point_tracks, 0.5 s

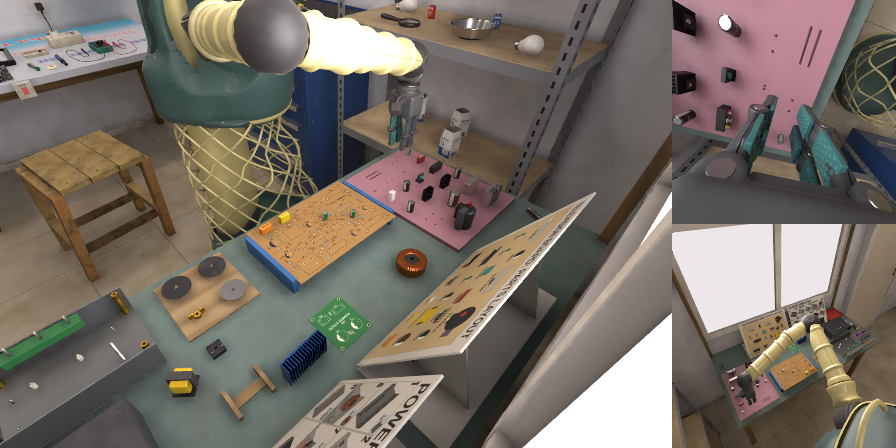R 194 -251 1072, 0 74 67, -69 -49 54, 29. Base. Camera 629, 0 -74 -68
0: (405.0, 99.8, 0.992)
1: (406.3, 141.8, 1.059)
2: (393.6, 135.9, 1.086)
base: (0.000, 0.000, 0.000)

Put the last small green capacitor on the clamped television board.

0: (411.8, 97.2, 1.034)
1: (412.6, 137.5, 1.103)
2: (400.5, 132.0, 1.129)
